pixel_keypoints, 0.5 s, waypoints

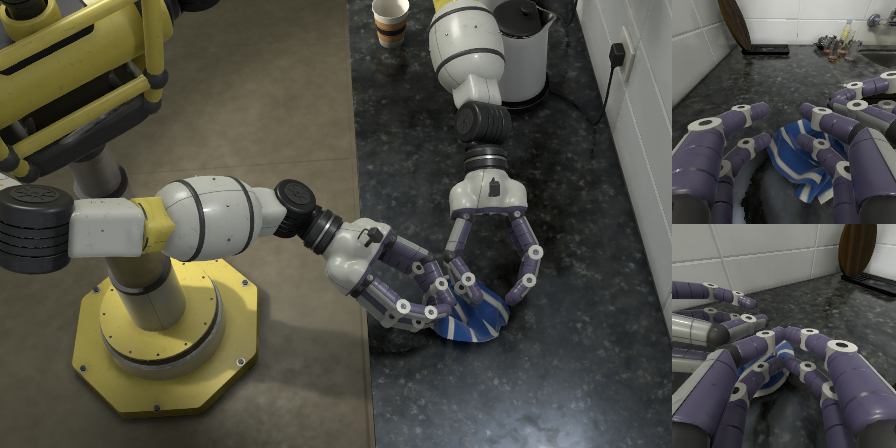R 190 157 1685, 83 55 4, -47 74 -49, 0, tips 30 -7 235, 29 12 236, -29 12 236, -29 -12 236. L 302 132 1698, 3 98 -21, -100 4 5, 48, tips 29 37 235, 29 -37 235, -29 -36 235, -29 36 235. Camera 2420, -7 -58 -81

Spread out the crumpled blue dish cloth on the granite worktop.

R546570500t500525487i500463480m500464481r500536481 L654506503640598502673597501t500498500i500501500m500500500r500500500
